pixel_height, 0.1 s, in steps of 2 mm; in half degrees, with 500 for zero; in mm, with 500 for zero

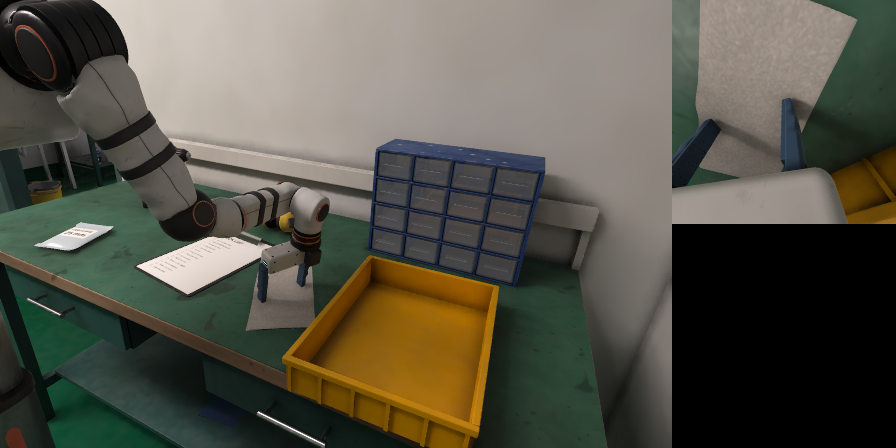R -70 493 799, -13 98 16, 76 0 65, 96. Camera 1329, 1 39 92, 100 -4 0

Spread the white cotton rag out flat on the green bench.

R293283416501482499501
